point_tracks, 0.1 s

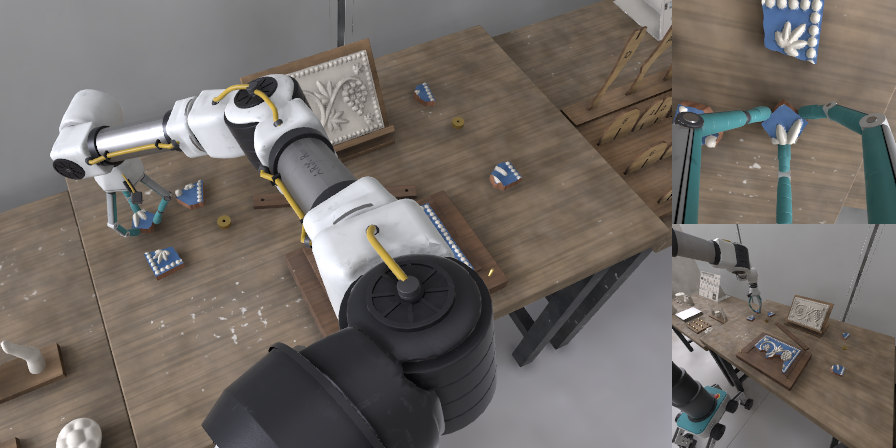R -386 -7 1162, 0 55 84, -99 9 -6, 37, tips 0 -23 198, 21 13 199, -22 13 199. Base. Camera 997, 0 -55 -84
0: (124.7, 183.8, 1.061)
1: (157.1, 218.5, 1.164)
2: (128.5, 220.9, 1.160)
3: (0.000, -0.023, 0.198)
4: (0.021, 0.013, 0.199)
5: (-0.022, 0.013, 0.199)
base: (0.000, 0.000, 0.000)

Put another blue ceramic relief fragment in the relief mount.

0: (130.4, 172.2, 1.025)
1: (159.4, 209.0, 1.128)
2: (137.7, 211.8, 1.124)
3: (0.000, -0.008, 0.194)
4: (0.003, 0.002, 0.192)
5: (-0.001, -0.001, 0.191)
